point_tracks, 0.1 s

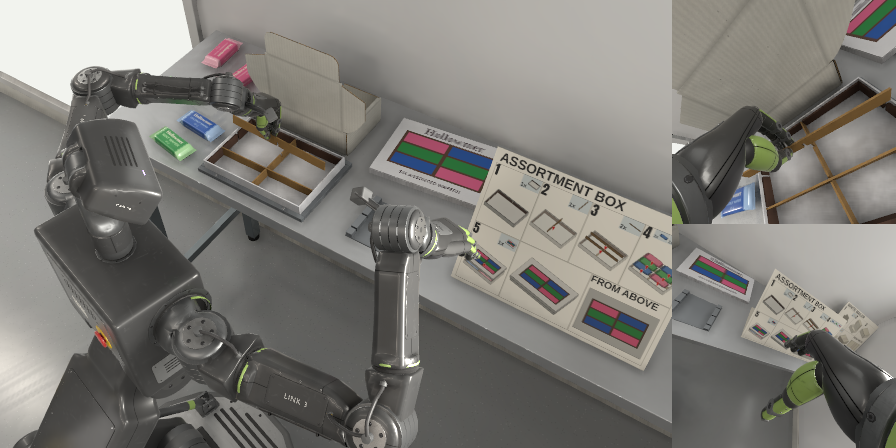R 164 69 1282, 3 64 76, 75 -52 41, 96, tips 15 -12 123, 21 106 124, 4 106 125, -13 107 122, -28 104 102. L -159 -217 1820, 2 63 78, -55 65 -52, 0, tips 14 -40 124, 24 -52 126, 5 -53 125, -10 -43 56, -22 -42 51. Base. Camera 1329, -3 -64 -76
0: (437.3, 217.8, 1.190)
1: (407.5, 283.0, 1.259)
2: (455.8, 245.8, 1.306)
3: (0.015, -0.012, 0.123)
4: (0.021, 0.106, 0.124)
5: (0.004, 0.106, 0.125)
6: (-0.013, 0.107, 0.122)
7: (-0.028, 0.104, 0.102)
10: (263.9, 94.2, 1.727)
11: (265.9, 134.8, 1.815)
12: (270.9, 129.9, 1.825)
13: (0.014, -0.040, 0.124)
14: (0.024, -0.052, 0.126)
15: (0.005, -0.053, 0.125)
16: (-0.010, -0.043, 0.056)
17: (-0.022, -0.042, 0.051)
base: (0.000, 0.000, 0.000)

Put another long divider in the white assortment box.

0: (437.1, 217.9, 1.190)
1: (407.5, 283.1, 1.259)
2: (455.8, 245.9, 1.306)
10: (264.5, 95.3, 1.732)
11: (267.0, 136.2, 1.819)
12: (272.0, 131.2, 1.829)
13: (0.017, -0.060, 0.116)
14: (0.021, -0.040, 0.120)
15: (0.006, -0.043, 0.120)
17: (-0.021, -0.041, 0.051)
